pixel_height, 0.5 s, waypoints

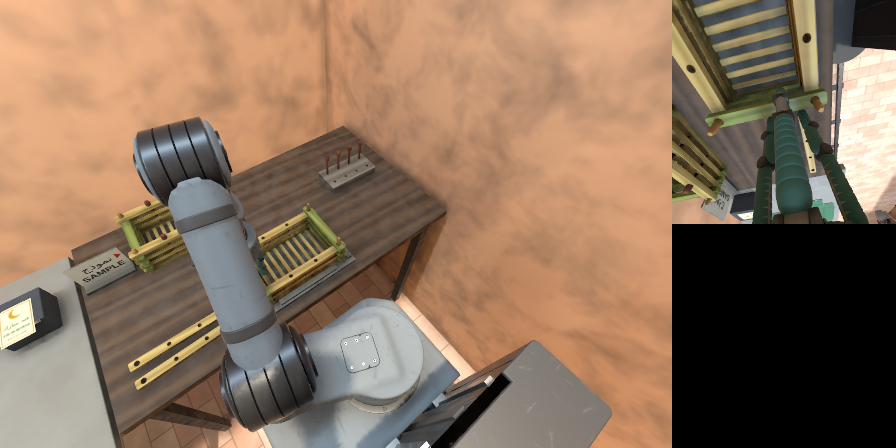R -227 758 379, -1 100 2, 92 1 -40, 46. Base. Camera 860, 0 80 59, 100 0 0

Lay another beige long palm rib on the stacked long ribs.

R241278133500480500500 B500500500
